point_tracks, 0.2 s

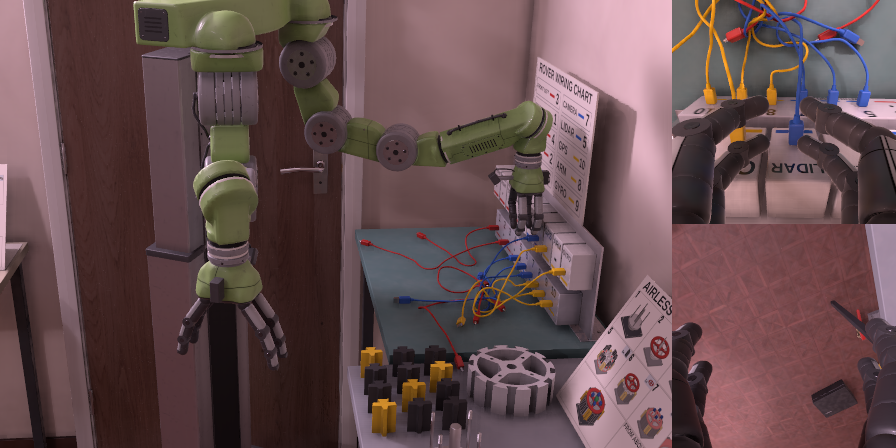R -159 190 1301, -1 93 37, 96 12 -27, 126, tips 18 -74 147, 18 74 147, -18 74 147, -18 -74 147. L 442 5 2000, 2 93 36, -7 -36 93, 24, tips 19 20 147, 18 -20 147, -18 -20 147, -18 20 146. Base. Camera 918, 1 -93 -37
0: (228.2, 276.1, 1.257)
1: (187.5, 340.1, 1.320)
2: (275.9, 354.8, 1.281)
3: (0.018, -0.074, 0.147)
4: (0.018, 0.074, 0.147)
5: (-0.018, 0.074, 0.147)
6: (-0.018, -0.074, 0.147)
10: (526.3, 176.6, 1.956)
11: (520.5, 221.8, 2.020)
12: (525.6, 228.6, 1.980)
13: (0.019, 0.020, 0.147)
14: (0.018, -0.020, 0.147)
15: (-0.018, -0.020, 0.147)
16: (-0.018, 0.020, 0.146)
base: (0.000, 0.000, 0.000)

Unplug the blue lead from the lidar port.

0: (228.1, 276.2, 1.257)
1: (187.4, 340.2, 1.320)
2: (275.9, 354.9, 1.281)
10: (525.3, 177.4, 1.967)
11: (519.4, 222.2, 2.031)
12: (524.6, 229.1, 1.990)
15: (-0.018, -0.019, 0.147)
16: (-0.018, 0.019, 0.146)
